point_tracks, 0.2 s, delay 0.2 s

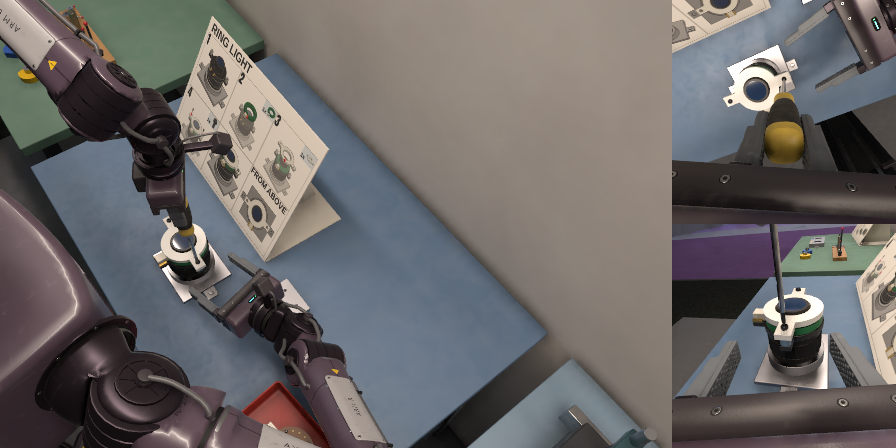R -218 95 1050, -75 -44 49, 65 -63 43, 84. L -250 -22 924, -4 53 85, 15 84 -52, 28. Base. Camera 1937, 4 -53 -85
0: (260.3, 309.7, 0.991)
1: (192.9, 295.3, 1.028)
2: (235.4, 256.7, 1.072)
10: (161.9, 162.7, 0.823)
11: (178.4, 222.0, 0.912)
12: (178.1, 196.8, 0.937)
base: (0.000, 0.000, 0.000)

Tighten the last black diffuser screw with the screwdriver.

0: (260.4, 309.7, 0.991)
1: (193.0, 295.3, 1.028)
2: (235.5, 256.7, 1.072)
10: (164.2, 166.0, 0.829)
11: (180.1, 217.1, 0.926)
12: (179.8, 206.8, 0.936)
